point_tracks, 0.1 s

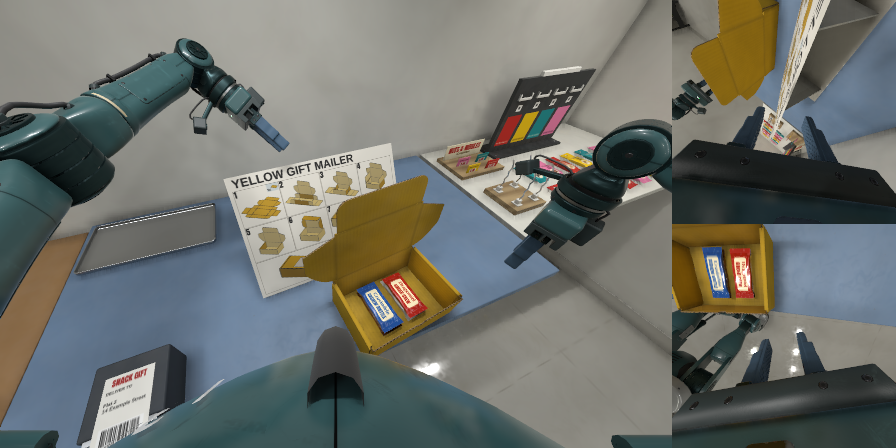R 331 56 436, -14 70 70, 76 -38 53, 36. L -124 -178 537, 70 59 41, -35 -22 91, 53. Base. Head 0 45. Camera 560, 0 -71 -71
0: (572.5, 203.6, 0.352)
1: (512.2, 261.0, 0.421)
2: (523.0, 247.2, 0.451)
10: (232.3, 100.7, 0.488)
11: (277.2, 144.7, 0.570)
12: (281.6, 142.0, 0.503)
base: (0.000, 0.000, 0.000)
head: (-0.001, 0.784)

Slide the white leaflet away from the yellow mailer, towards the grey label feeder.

0: (572.6, 203.6, 0.352)
1: (512.2, 261.0, 0.421)
2: (523.1, 247.2, 0.450)
10: (232.3, 100.7, 0.488)
11: (277.2, 144.7, 0.568)
12: (281.5, 142.0, 0.505)
head: (-0.003, 0.784)
